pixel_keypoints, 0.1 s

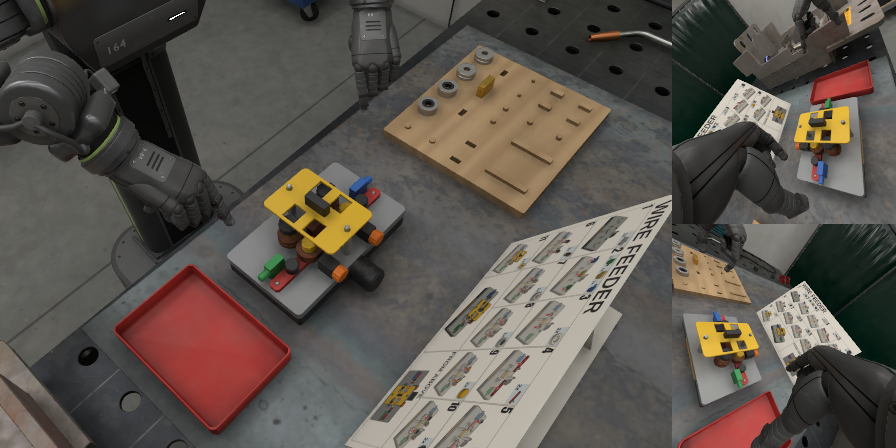R -173 -13 664, 0 57 82, 98 15 -11, 60, tips 13 -11 103, 13 88 104, 5 37 62, -9 34 56, -18 32 50. L 38 -190 806, 0 57 82, -6 -82 57, 32, tips 13 -6 104, 13 -63 106, 5 -37 62, -8 -33 56, -18 -33 50. Base. Camera 778, 0 -58 -82

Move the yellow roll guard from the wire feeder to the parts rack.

R328378500324475500384489500t500500500i500501500m500500500r500500500l500500500 L516229488516320485512349493t500489500i500505500m500500500r500500500l500500500 B500500500
